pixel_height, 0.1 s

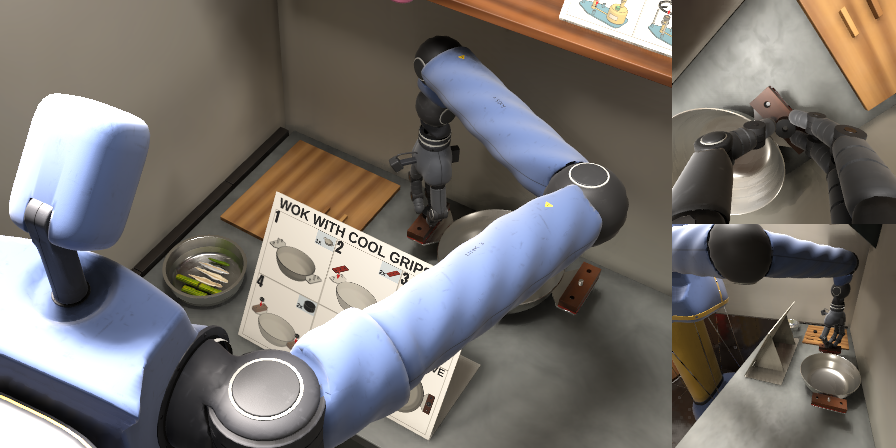R 163 1428 1373, 0 100 -2, -22 2 97, 17, tips 0 -22 177, 15 16 178, -15 20 178. Base. Camera 1549, -1 73 68, 100 1 0

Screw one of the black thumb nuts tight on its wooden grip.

R429209120500491500484t500505498i500499499m500493498 B500500500
